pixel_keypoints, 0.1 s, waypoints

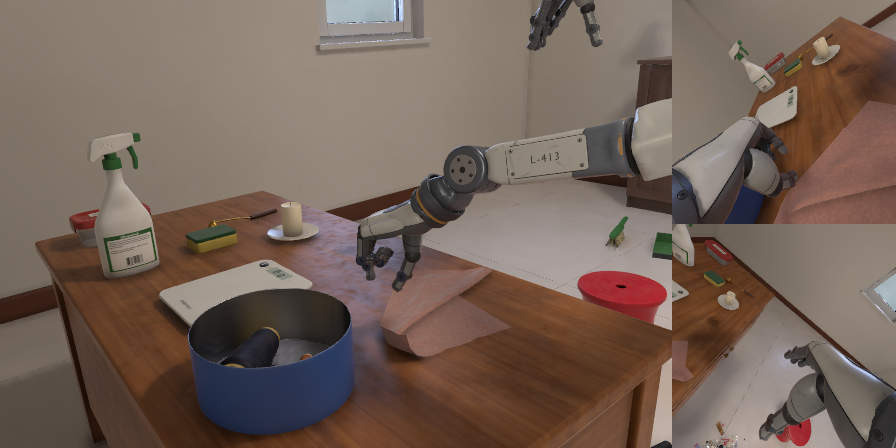R 393 -316 928, 6 95 31, -59 -21 78, 96, tips 15 -12 123, 21 106 124, 4 106 125, -13 107 122, -28 104 102. L 71 77 788, -10 91 40, 84 29 -46, 16, tips 15 -25 125, 15 -68 126, 7 -43 74, -10 -40 66, -21 -39 60. Camera 395, -6 -95 -31

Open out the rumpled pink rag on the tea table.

R730127501757225501695230501 L562431579562543575539532575t500500500i500500500m500500500r500499499l500500499
